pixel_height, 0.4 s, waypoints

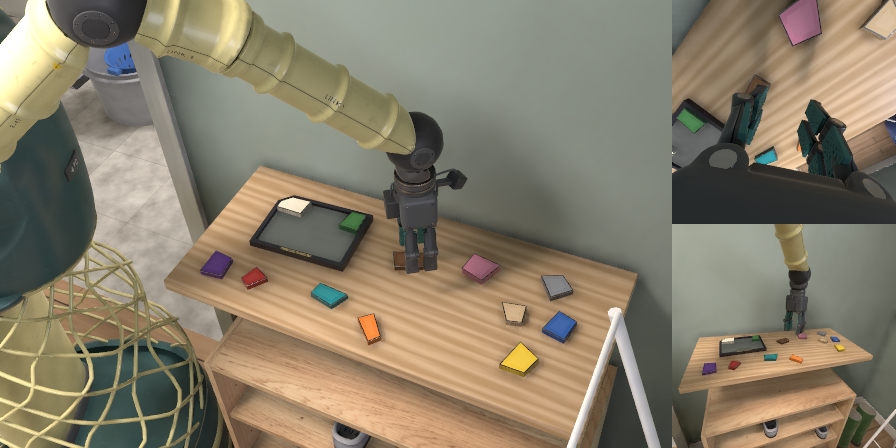R 38 990 916, 0 100 0, 10 0 -99, 52. Base. Camera 1076, -7 71 70, 100 10 0

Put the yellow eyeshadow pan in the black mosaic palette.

R488310069500444499500 B500500500
